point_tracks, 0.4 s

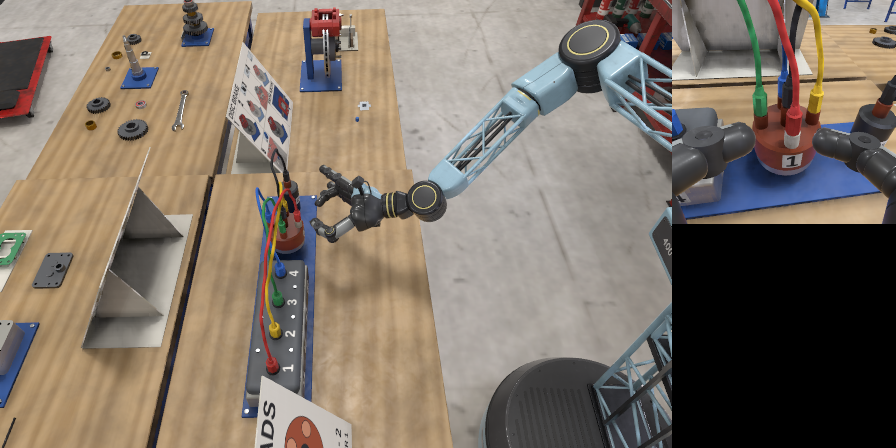R -52 -28 1216, -94 8 33, 16 -75 64, 43, tips 0 -34 159, 30 124 158, 0 32 161, -30 124 158. Camera 1928, -3 -64 -77
0: (360.5, 207.2, 1.177)
1: (311.6, 221.4, 1.196)
2: (316.3, 202.4, 1.237)
3: (0.000, -0.034, 0.159)
4: (0.030, 0.124, 0.158)
5: (0.000, 0.032, 0.161)
6: (-0.030, 0.124, 0.158)

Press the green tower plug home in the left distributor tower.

0: (353.7, 220.0, 1.156)
1: (304.8, 226.4, 1.189)
2: (310.9, 212.0, 1.218)
3: (0.000, -0.028, 0.158)
4: (0.030, 0.125, 0.157)
5: (0.000, 0.022, 0.160)
